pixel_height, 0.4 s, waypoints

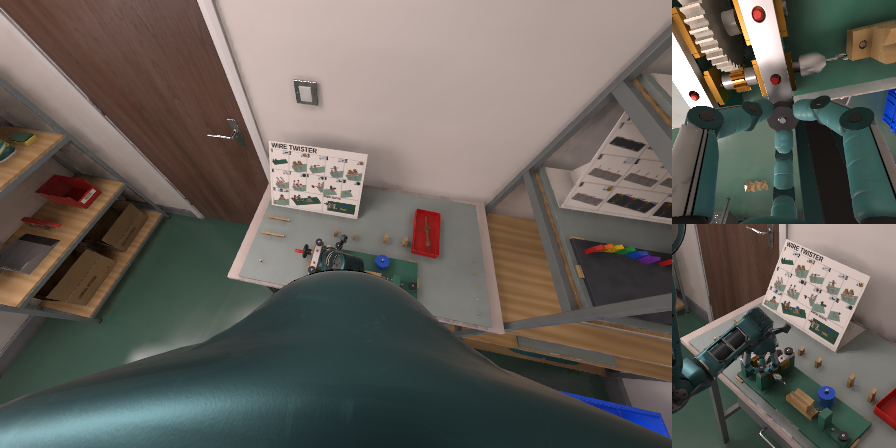R -9 796 249, 0 100 0, 60 0 -80, 22, tips 0 -20 151, 16 9 151, -16 9 151. Base. Camera 919, 0 87 50, 100 0 0

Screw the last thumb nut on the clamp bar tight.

R332272123501552500501t500532479i465479470m536478469 B500500500
